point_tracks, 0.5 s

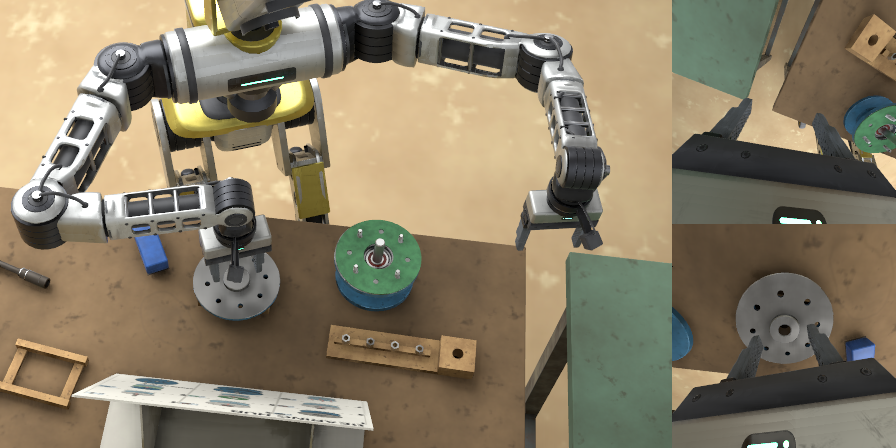R -170 77 1833, -5 53 85, -96 22 -20, 63. L 352 27 1777, -6 53 84, -99 5 -10, 85. Base. Camera 2466, 6 -53 -84
0: (234.0, 231.5, 1.731)
1: (259.3, 262.8, 1.841)
2: (212.0, 273.6, 1.825)
10: (565.1, 199.6, 1.675)
11: (516.7, 241.2, 1.771)
12: (578.6, 237.9, 1.782)
base: (0.000, 0.000, 0.000)

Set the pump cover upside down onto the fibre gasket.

0: (233.9, 237.9, 1.745)
1: (260.9, 268.2, 1.856)
2: (210.0, 279.9, 1.838)
10: (565.3, 199.7, 1.675)
11: (516.7, 241.2, 1.771)
12: (578.6, 237.9, 1.782)
